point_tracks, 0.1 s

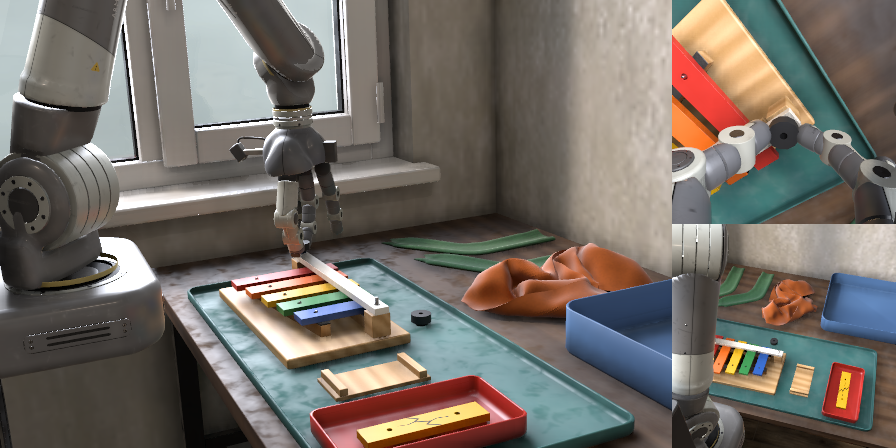R -55 22 1326, 5 97 25, 28 -26 93, 21, tips 0 -23 175, 30 99 175, 0 21 178, -30 95 176. Camera 1197, -5 -97 -25
0: (294.8, 161.1, 1.296)
1: (295.7, 240.7, 1.307)
2: (304.0, 233.6, 1.345)
3: (0.000, -0.023, 0.175)
4: (0.030, 0.099, 0.175)
5: (0.000, 0.021, 0.178)
6: (-0.030, 0.095, 0.176)

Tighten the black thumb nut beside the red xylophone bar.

0: (294.2, 160.6, 1.296)
1: (293.6, 238.6, 1.316)
2: (304.8, 234.6, 1.336)
3: (0.000, -0.007, 0.169)
4: (0.030, 0.098, 0.175)
5: (0.000, -0.008, 0.165)
